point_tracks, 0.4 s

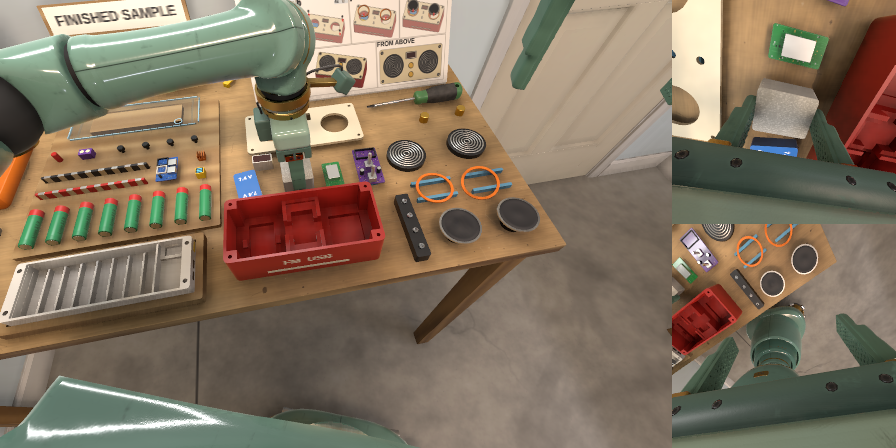R 214 -118 258, 0 53 85, 99 15 -9, 110. L -66 -95 530, 1 52 85, 20 83 -52, 59. Base. Camera 445, 0 -52 -85
0: (775.0, -149.6, 0.156)
1: (517.2, 68.0, 0.264)
2: (688.4, 84.9, 0.252)
10: (284.9, 104.8, 0.428)
11: (298.5, 183.9, 0.509)
12: (292.2, 148.6, 0.550)
base: (0.000, 0.000, 0.000)

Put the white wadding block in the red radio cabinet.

0: (776.1, -150.1, 0.155)
1: (517.5, 68.0, 0.263)
2: (688.9, 84.9, 0.251)
10: (296.2, 75.1, 0.360)
11: (308.6, 169.1, 0.444)
12: (301.9, 134.6, 0.480)
